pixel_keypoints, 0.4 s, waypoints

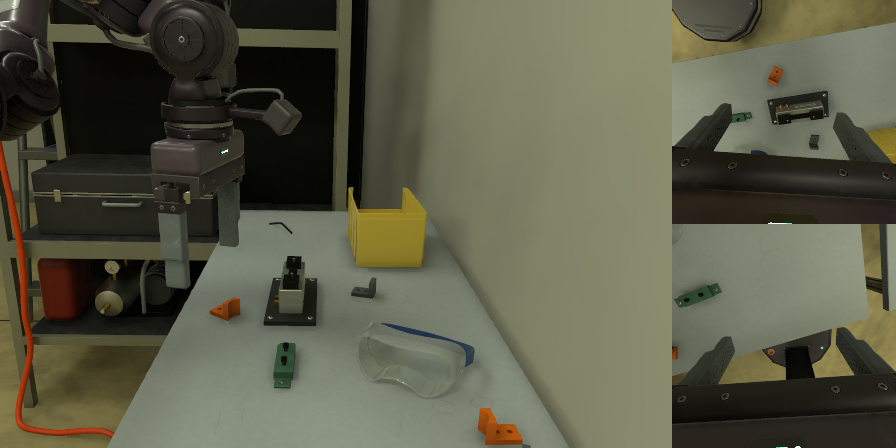R -134 30 584, -2 95 30, -22 28 -93, 110. L -211 -151 946, -3 95 30, 23 -28 93, 110. Base. Camera 460, 2 -95 -30

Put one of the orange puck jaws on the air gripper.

R365368500394513500340577500 L383396524408486518361516530
